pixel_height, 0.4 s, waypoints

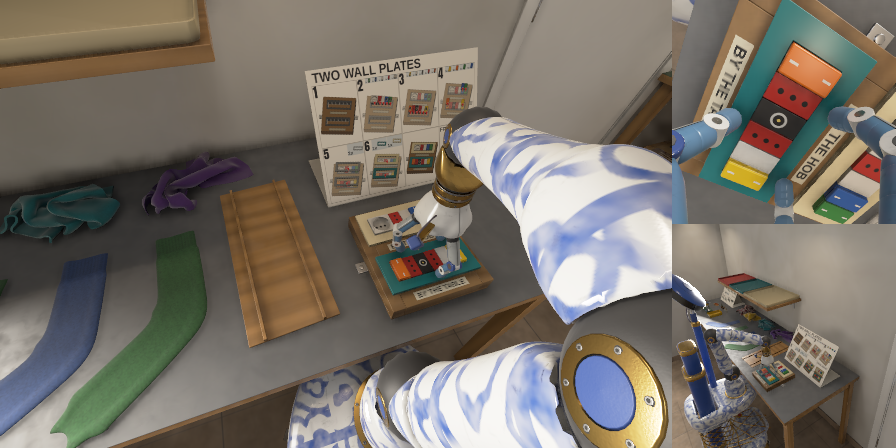R 177 471 328, 0 100 0, -31 0 95, 82, tips 0 -48 147, 43 25 147, -43 25 147. Base. Head -16 50. Camera 535, 0 77 64, 100 0 0

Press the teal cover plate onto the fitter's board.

R426251058500501500499t500500500i499500500m501499500 B500500500 E499500
